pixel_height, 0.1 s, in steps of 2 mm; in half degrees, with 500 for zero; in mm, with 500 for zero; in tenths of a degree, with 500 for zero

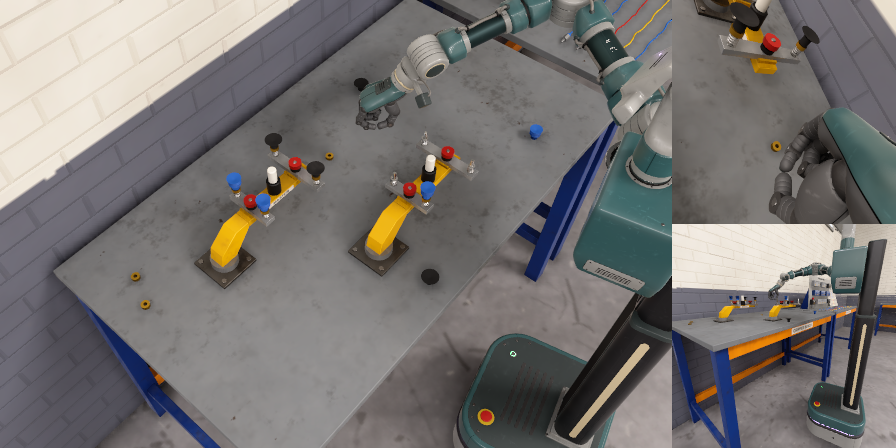R 75 1161 1094, 0 100 0, -100 0 -5, 0, tips 17 37 106, 19 54 107, 7 44 72, -10 40 64, -21 40 58. Base. Camera 2155, -1 82 58, 100 2 0

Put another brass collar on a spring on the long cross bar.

R361133484500500500516t500487501i498516500m500500501r500500502l500500501 B500500500
